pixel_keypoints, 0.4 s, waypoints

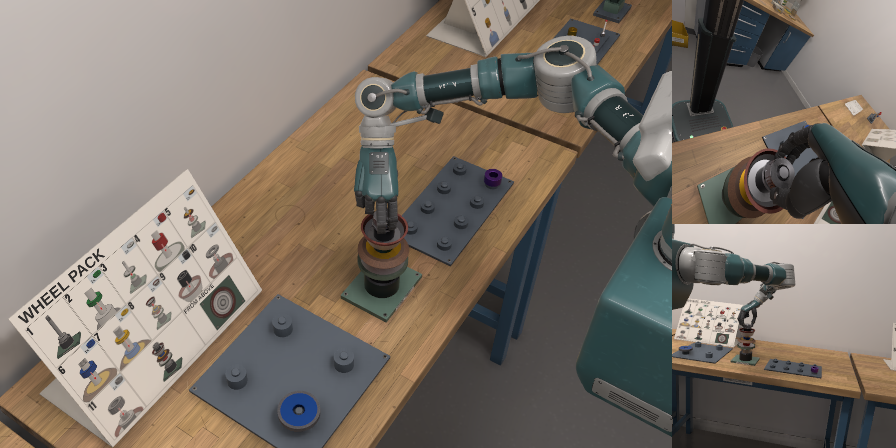R 91 -14 1443, 2 69 72, -1 72 -69, 31, tips 12 23 124, 25 68 125, 6 70 125, -10 43 56, -22 42 51. Base. Camera 1244, -2 -69 -73

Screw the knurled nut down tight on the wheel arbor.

R549416500552478495543496504t514543481i496478492m499480491r500500500l500500500 B500500500
